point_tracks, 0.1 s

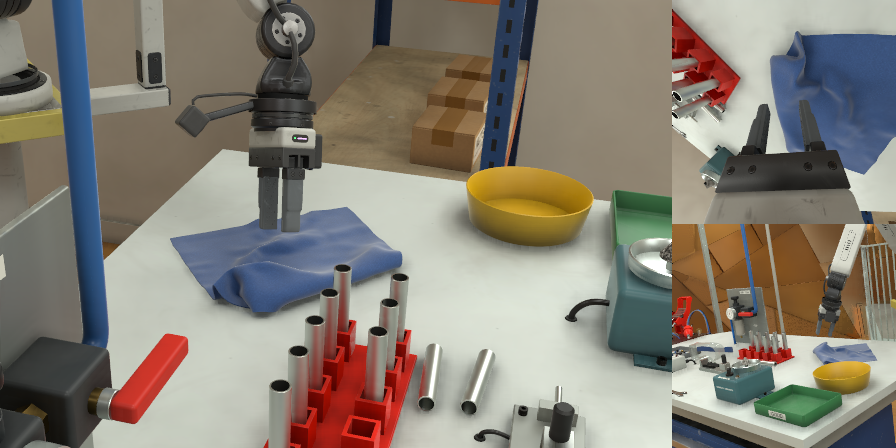R -58 -5 914, -3 100 6, -57 -7 82, 34. Camera 1374, 4 -90 -43
0: (281.8, 101.0, 0.907)
1: (292.3, 219.9, 0.892)
2: (265.2, 216.6, 0.936)

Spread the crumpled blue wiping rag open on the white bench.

0: (317.6, 98.2, 0.903)
1: (329.9, 218.2, 0.908)
2: (300.7, 208.9, 0.950)
